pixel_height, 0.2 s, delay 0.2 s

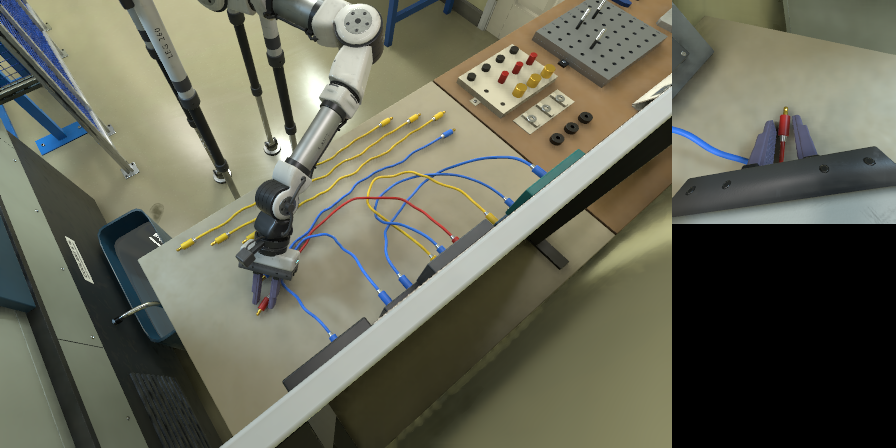R -156 751 179, -18 71 -68, -97 0 26, 24. Base. Camera 769, -1 90 43, 100 1 0

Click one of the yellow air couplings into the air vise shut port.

R263299019500500500476 B500500500
